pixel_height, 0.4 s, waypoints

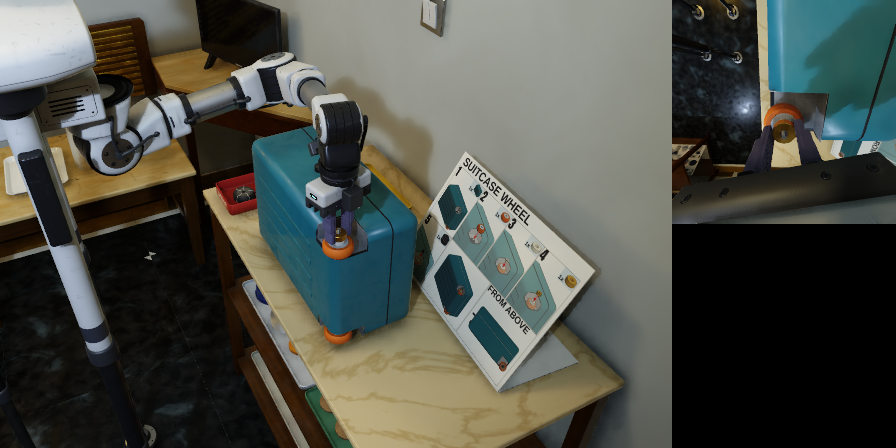R 5 719 886, -1 100 1, 74 0 67, 28. Base. Camera 1006, 0 62 78, 100 0 0

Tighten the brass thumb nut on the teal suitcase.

R337231287500500500519
